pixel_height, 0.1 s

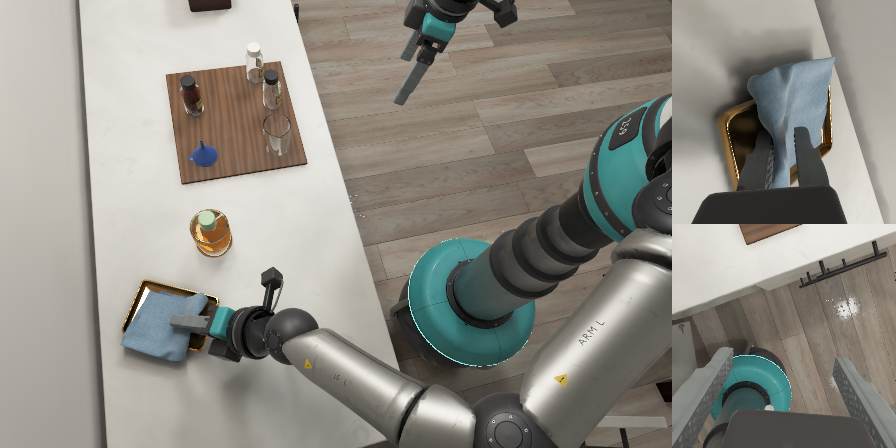R 170 552 507, -13 99 3, 18 0 98, 80. L -153 738 148, -72 67 19, -65 -74 17, 16. Camera 765, 10 91 40, 99 -11 0

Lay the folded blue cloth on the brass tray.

R404073214 L184323031500500500511
